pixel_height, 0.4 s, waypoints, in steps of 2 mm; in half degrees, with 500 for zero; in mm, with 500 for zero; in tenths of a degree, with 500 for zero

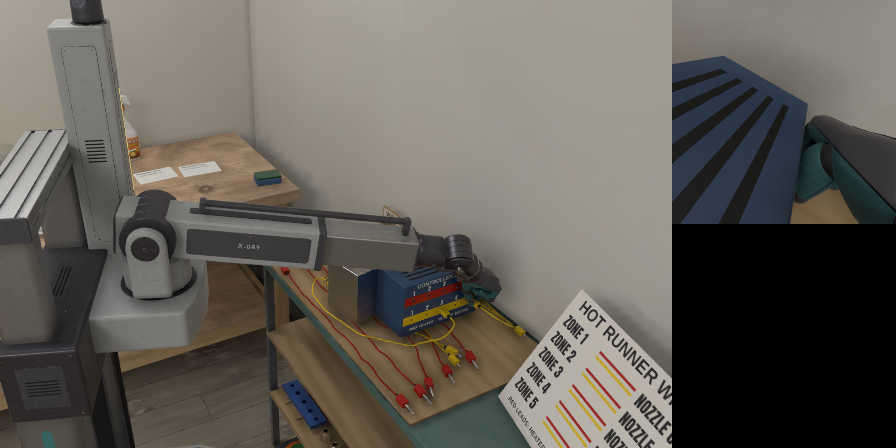R 357 969 1376, -9 98 17, 89 0 46, 0, tips 9 40 120, 16 60 122, 7 33 70, -8 29 64, -16 31 56. Base. Camera 1884, 1 48 88, 100 -1 0

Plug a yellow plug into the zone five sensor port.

R472299458513499508501t512539474i509457475m500500499r500500498l501500501 B500500500
